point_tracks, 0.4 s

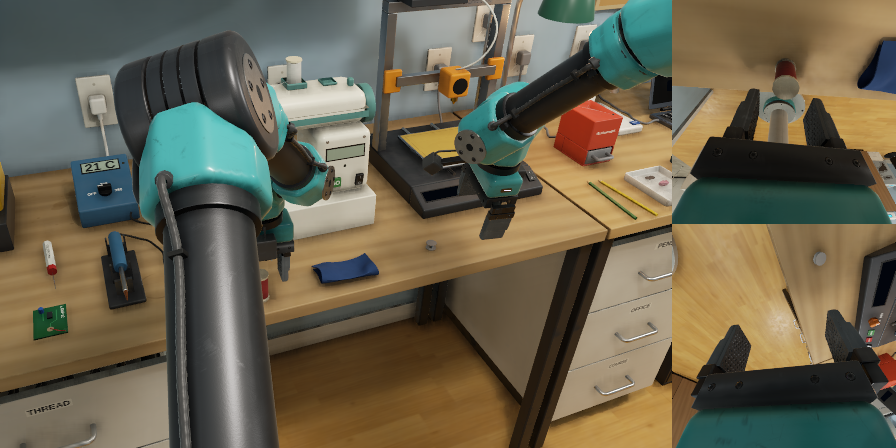R 240 -24 1036, -8 70 71, -21 -71 67, 94. L -119 78 1007, -3 83 55, 96 -13 25, 56. Camera 699, 3 -83 -56
0: (498.8, 152.1, 0.951)
1: (492.6, 233.0, 0.998)
2: (467.3, 185.6, 1.075)
10: (258.7, 208.3, 0.941)
11: (284.4, 267.5, 1.017)
12: (238.0, 274.6, 0.998)

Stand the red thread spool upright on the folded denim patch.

0: (498.9, 152.0, 0.951)
1: (492.7, 233.0, 0.998)
2: (467.3, 185.6, 1.075)
10: (257.9, 221.5, 0.969)
11: (283.0, 278.0, 1.045)
12: (237.8, 285.1, 1.026)
